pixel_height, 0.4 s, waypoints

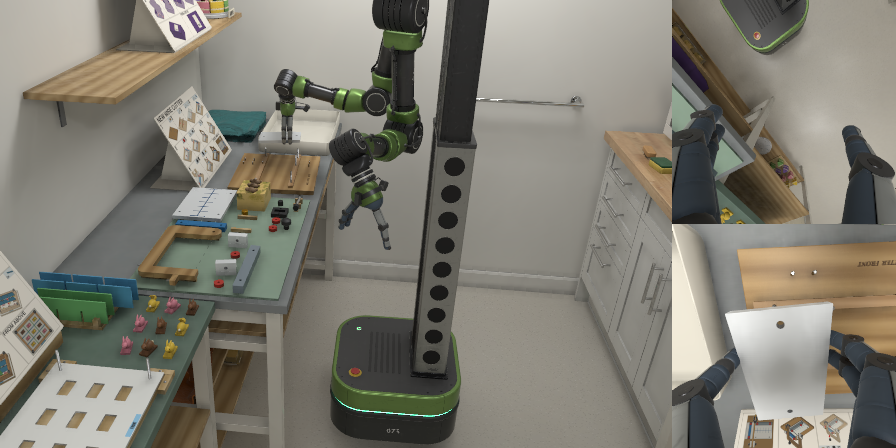R -162 824 2329, 0 100 -2, 0 -2 -100, 89, tips 0 -54 145, 12 52 147, -12 52 147. L 99 781 1462, 1 100 6, 73 4 -69, 126, tips 0 75 145, 12 -74 147, -12 -74 147. Base. Camera 949, 1 46 89, 100 -3 0

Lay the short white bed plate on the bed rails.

R288139102501505501485t500526498i500477499m500479499 L364232168 B500500500
